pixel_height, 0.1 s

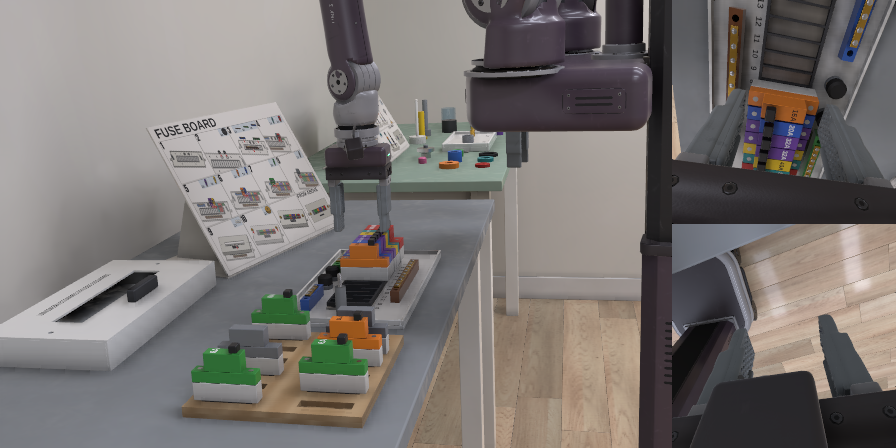R 355 296 1776, 0 100 -1, 40 1 92, 58. L 22 311 1344, 0 100 0, -97 0 25, 62. Base. Camera 427, -1 22 97, 100 6 0

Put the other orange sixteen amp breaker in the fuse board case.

R517158132500500500500 L359225120500500500500 B500500500
